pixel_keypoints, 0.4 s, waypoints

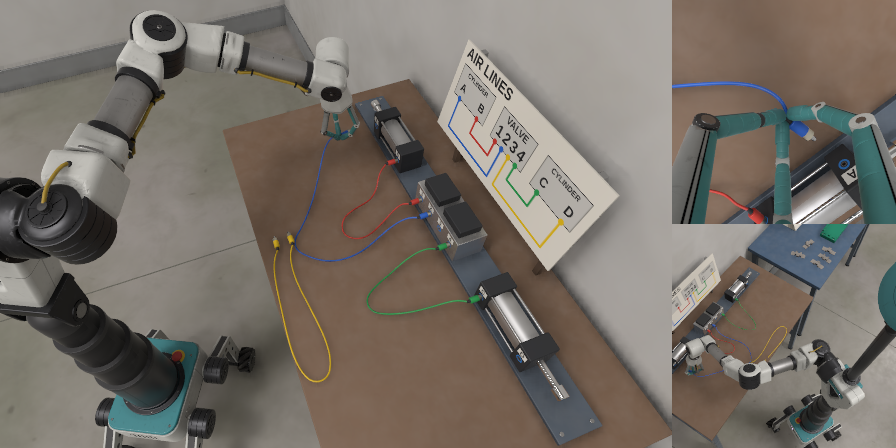R 10 -254 1265, 6 42 91, 72 -65 25, 2, tips 0 -4 199, 8 5 199, -7 2 198. Base. Camera 968, -4 -57 -82

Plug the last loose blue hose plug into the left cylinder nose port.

R517321529519361529522357525t500507497i488492496m508497497 B500500500
